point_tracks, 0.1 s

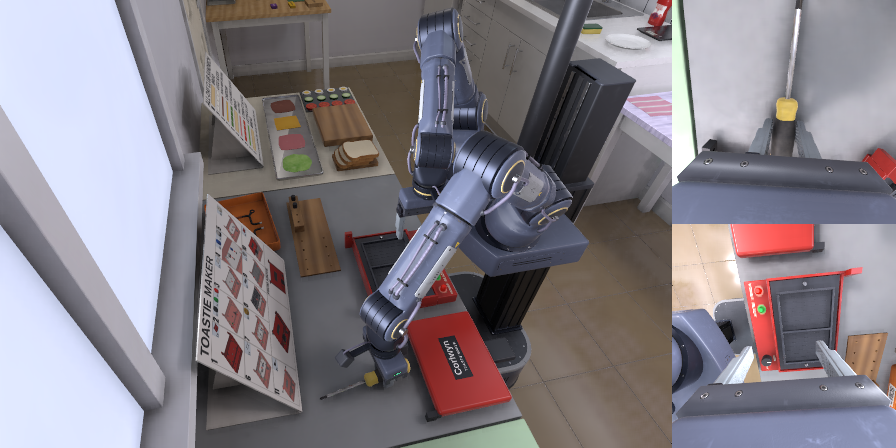R 201 15 1002, 1 73 69, -98 14 -14, 90. L 102 319 894, 7 71 70, -36 -64 68, 32. Base. Camera 1691, -1 -73 -69
0: (425.9, 189.9, 0.920)
1: (440.5, 225.7, 1.010)
2: (396.8, 232.5, 0.994)
10: (383.5, 343.9, 0.810)
11: (377.7, 361.9, 0.912)
12: (388.4, 383.5, 0.876)
base: (0.000, 0.000, 0.000)

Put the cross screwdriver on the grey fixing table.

0: (425.9, 189.9, 0.920)
1: (440.5, 225.8, 1.010)
2: (396.8, 232.4, 0.994)
10: (383.4, 344.3, 0.813)
11: (380.7, 368.6, 0.904)
12: (384.9, 376.9, 0.890)
